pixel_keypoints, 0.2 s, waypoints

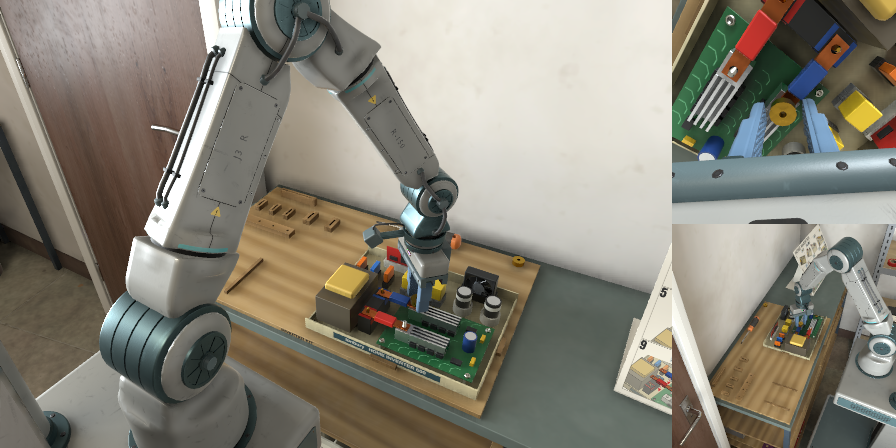R 146 130 899, 2 82 57, -23 -55 80, 34. Base. Camera 702, -2 -82 -57

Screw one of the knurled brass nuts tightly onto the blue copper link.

R587527499593619505569597494 B500500500
